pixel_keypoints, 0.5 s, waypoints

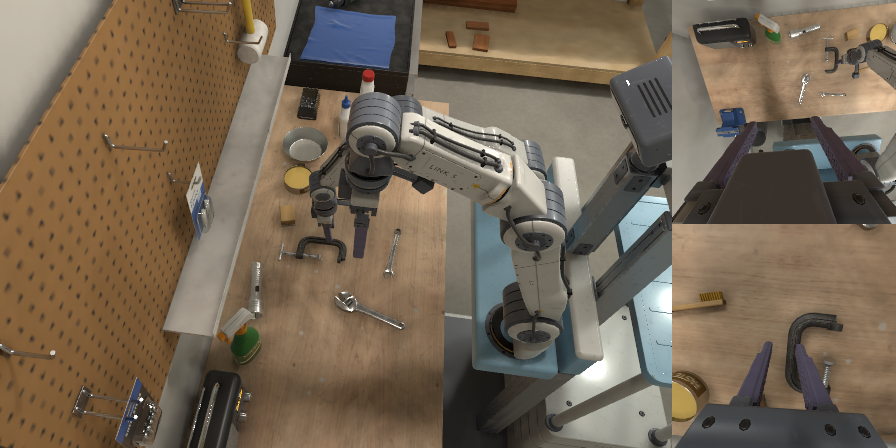R -18 22 1535, 7 49 87, -14 87 -48, 34. L 43 7 868, -2 55 84, 13 -83 55, 80. Camera 1341, 2 -55 -84

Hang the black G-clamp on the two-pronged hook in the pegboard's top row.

R481484495485503496483527495 L530440500
